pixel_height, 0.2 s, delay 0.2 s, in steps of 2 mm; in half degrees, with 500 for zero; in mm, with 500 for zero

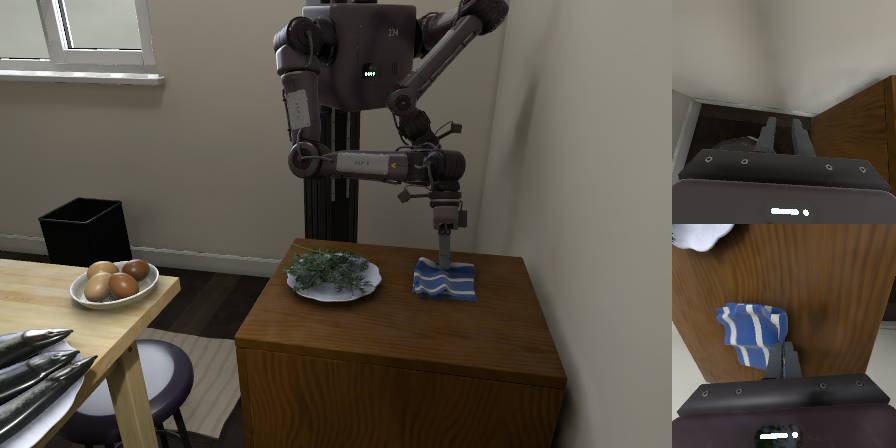R 233 482 878, 0 92 -39, 17 38 91, 3. L 318 431 1198, 55 83 -5, -13 2 -99, 23. Camera 1192, 0 41 91, 100 0 0

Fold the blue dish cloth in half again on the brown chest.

R444262355500500500520 L452189381
